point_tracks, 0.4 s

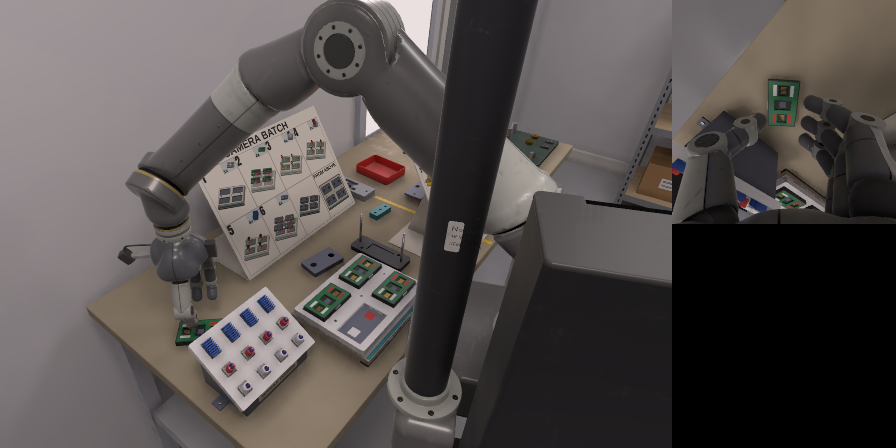R -280 159 899, 1 81 59, -11 -58 81, 47, tips 0 -36 176, 30 34 178, 0 34 178, -30 34 178. Base. Camera 739, 0 -81 -59
0: (180.2, 256.8, 0.828)
1: (190.4, 316.2, 0.872)
2: (195.1, 291.7, 0.925)
3: (0.000, -0.036, 0.176)
4: (0.030, 0.034, 0.178)
5: (0.000, 0.034, 0.178)
6: (-0.030, 0.034, 0.178)
base: (0.000, 0.000, 0.000)

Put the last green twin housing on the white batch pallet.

0: (181.7, 259.1, 0.831)
1: (191.3, 318.2, 0.874)
2: (196.1, 293.5, 0.928)
base: (0.000, 0.000, 0.001)
